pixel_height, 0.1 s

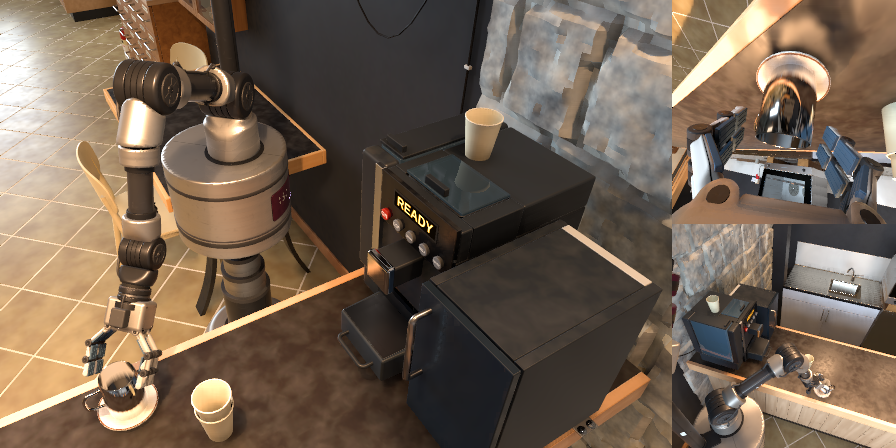R -447 927 657, -18 73 -67, 97 0 -26, 105. Camera 1027, 0 63 78, 100 1 0

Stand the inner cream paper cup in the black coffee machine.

R120365116497499501500
